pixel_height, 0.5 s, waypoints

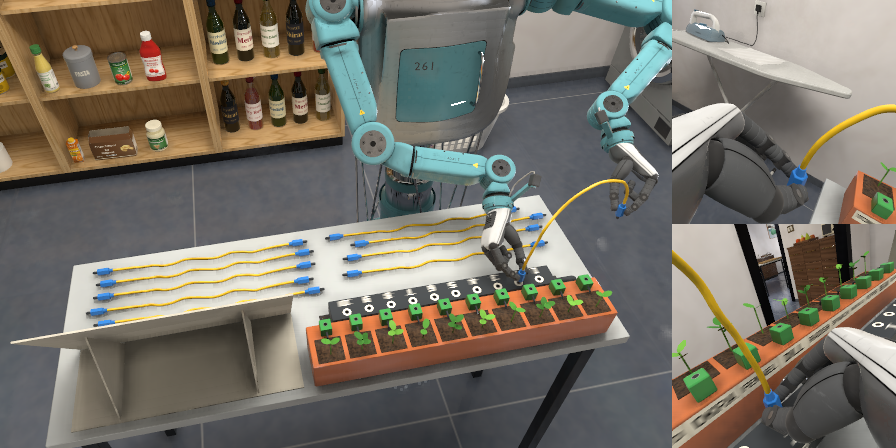R 368 930 743, 52 56 -64, -77 -2 -64, 2, tips 15 36 124, 16 60 125, 7 45 62. L 579 834 831, -43 58 -70, -85 1 53, 3, tips 16 -33 124, 18 -57 125, 7 -45 62. Base. Camera 987, -1 72 69, 100 1 0

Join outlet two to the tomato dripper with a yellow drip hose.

R517272052500500500498t502523490i504476489m500500500 L622207154500500500497t503483494i501516494m500500500
